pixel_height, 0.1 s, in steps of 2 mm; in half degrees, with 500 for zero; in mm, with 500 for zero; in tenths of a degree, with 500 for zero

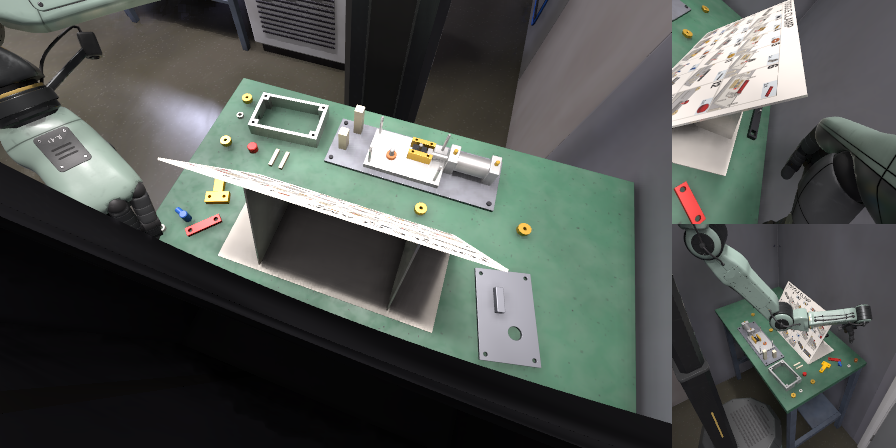R -295 416 196, -16 98 -11, 72 4 -69, 37, tips 19 15 149, 20 91 150, 8 53 89, -13 48 79. Base. Camera 1405, -1 92 40, 100 1 0

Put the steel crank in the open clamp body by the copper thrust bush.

R146223492496488500487t500510500i500492500m500499500r500500500 B500500500
